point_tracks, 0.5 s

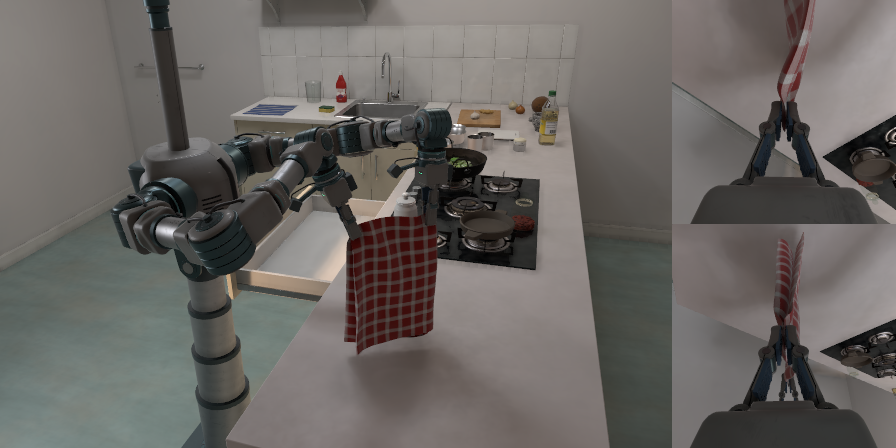R 39 16 1248, 40 84 38, -28 -28 92, 4. L 218 -13 1297, 1 96 29, -29 -27 92, 5. Base. Camera 1792, -4 -91 -42
0: (331.2, 184.2, 1.203)
1: (354.2, 231.8, 1.237)
2: (350.9, 228.6, 1.259)
10: (430.1, 166.5, 1.263)
11: (426.0, 215.9, 1.308)
12: (430.7, 218.6, 1.286)
base: (0.000, 0.000, 0.000)

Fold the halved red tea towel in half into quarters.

0: (366.4, 189.0, 1.160)
1: (394.9, 235.3, 1.192)
2: (387.5, 234.4, 1.214)
10: (440.1, 161.5, 1.279)
11: (442.3, 212.4, 1.308)
12: (450.4, 212.7, 1.286)
